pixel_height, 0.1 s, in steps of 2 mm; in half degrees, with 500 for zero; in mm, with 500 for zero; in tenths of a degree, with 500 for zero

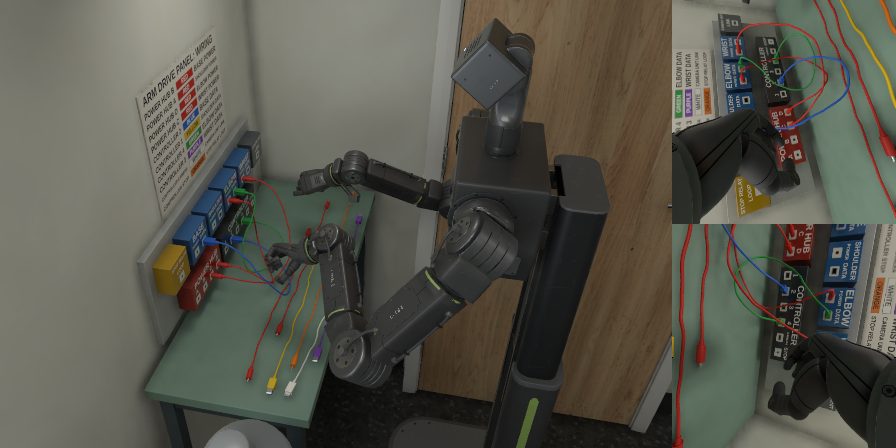R -85 978 1455, -25 68 68, -94 0 -35, 10, tips 15 23 90, 15 56 91, 6 36 62, -8 34 55, -18 32 50. L -154 968 1083, -65 68 -33, 45 0 -89, 10, tips 14 -23 91, 14 -56 92, 5 -36 62, -9 -34 55, -18 -33 50. Base. Camera 1975, 0 60 80, 100 0 0

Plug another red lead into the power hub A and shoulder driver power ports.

R318180495500517500499t499500501i499500500m500500500r500500499l500500500 L277291482500487500499t500500500i500501500m500500500r500500500l500500500 B500500500
